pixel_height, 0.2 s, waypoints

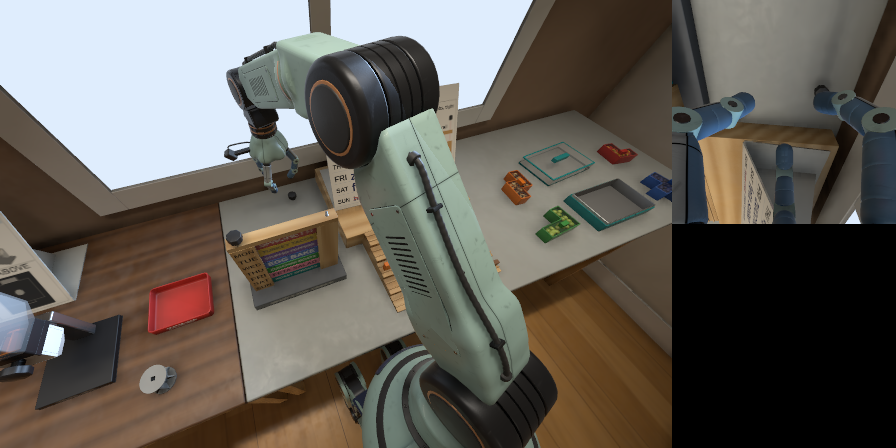R -163 504 508, 0 100 0, 7 0 100, 59, tips 0 -37 147, 33 19 147, -32 19 146. Base. Camera 692, 0 82 57, 100 0 0

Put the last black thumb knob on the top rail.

R282180144501482501499i500500500m501500500 B500500500
